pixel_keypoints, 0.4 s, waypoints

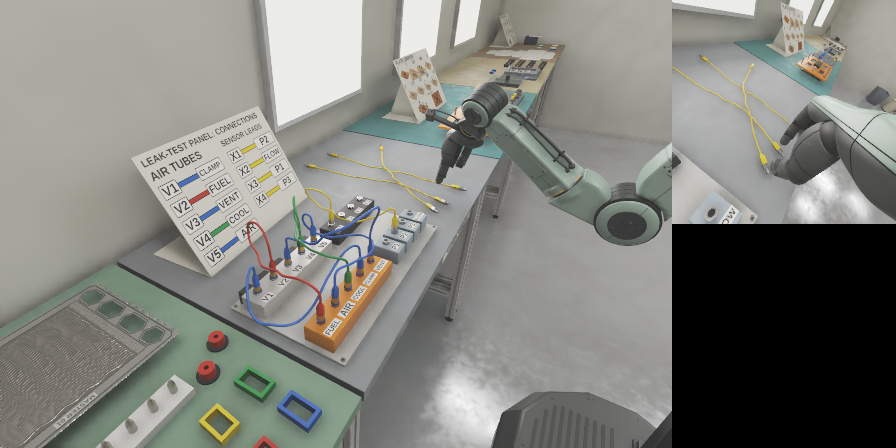R 284 -136 997, -20 77 60, 35 -51 78, 16, tips 20 31 149, 20 81 150, 8 53 90, -13 48 79. Base. Camera 1410, -2 -84 -55

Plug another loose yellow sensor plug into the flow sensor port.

R615382565605442565610437552t500501500i500500500m499500500r500500499
